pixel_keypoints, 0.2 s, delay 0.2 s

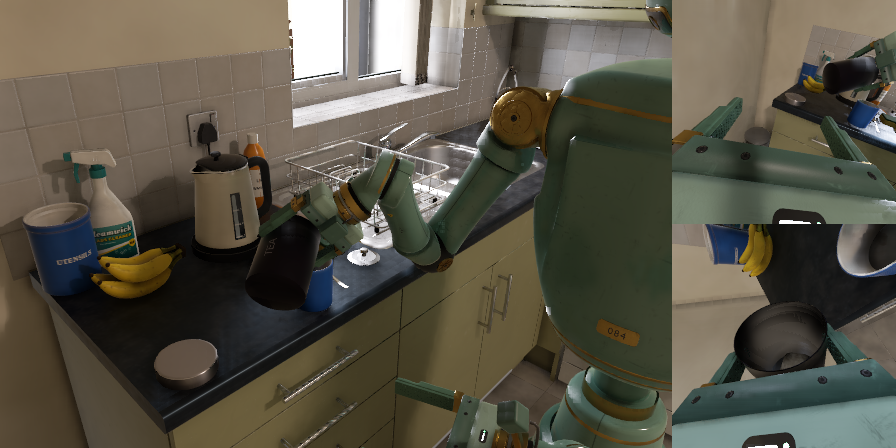R -83 41 873, -80 54 28, 60 62 51, 95. L 63 233 610, -91 -18 38, 42 -39 82, 110. Camera 592, 0 -90 -43

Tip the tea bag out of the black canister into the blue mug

R504478539432486579466558533 L655844500568739500532852500
